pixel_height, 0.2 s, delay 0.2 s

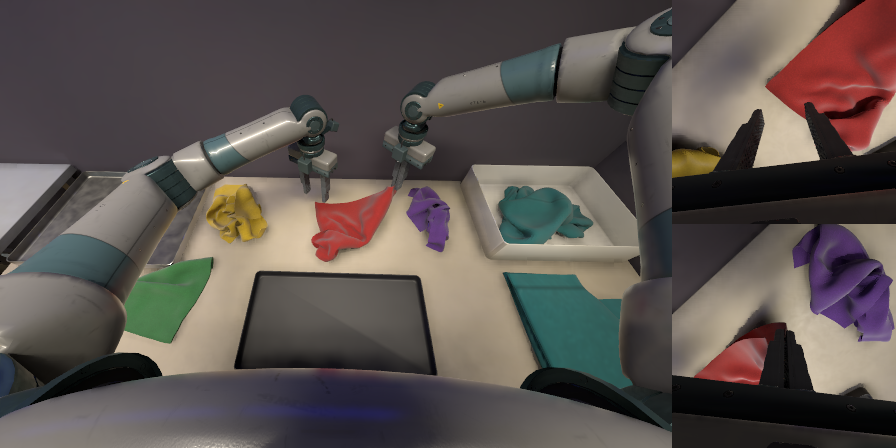R 188 548 524, 0 100 0, 69 0 -73, 2. L -64 569 506, 0 100 0, 85 0 -53, 58. Base. Camera 675, 0 83 56, 100 0 0

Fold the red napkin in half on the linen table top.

R395183127500500500498 L317193096500492500500 B500500500
